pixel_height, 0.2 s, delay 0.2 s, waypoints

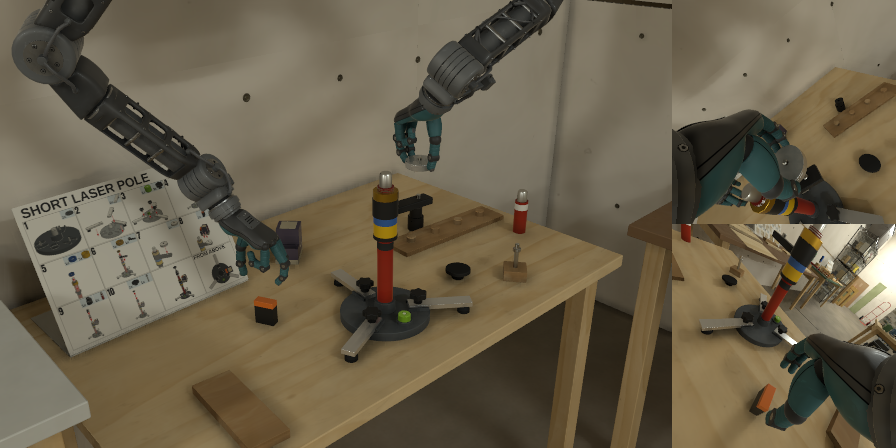R -163 693 1257, 0 100 0, 92 0 -38, 66, tips 15 6 124, 24 88 125, 6 87 125, -10 41 66. L 148 482 1315, 0 100 0, 57 0 -82, 49, tips 15 -13 124, 24 -78 125, 6 -77 125, -10 -42 56. Base. Camera 805, -1 42 91, 100 2 0

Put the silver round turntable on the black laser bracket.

R261272113500500500501t500499500i500500500m500500500r500500500 L417179280500499501486t501485498i499508499m500507498r500501500 B500500500
